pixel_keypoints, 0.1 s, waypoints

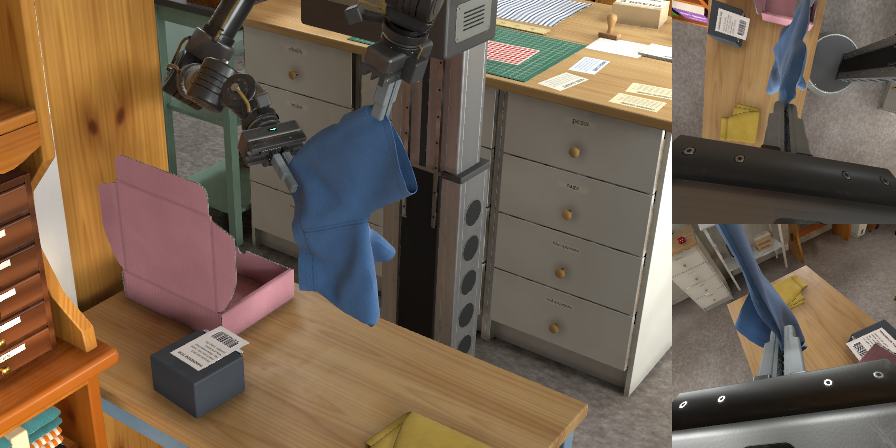R -72 -71 1815, 45 78 -44, -85 24 -46, 3. L 70 -178 1611, -22 75 62, 64 -37 67, 3. Base. Camera 1109, 0 -88 -47

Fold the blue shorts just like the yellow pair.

R429353493462431498454434499 L571240497552334498544339500 B500500499
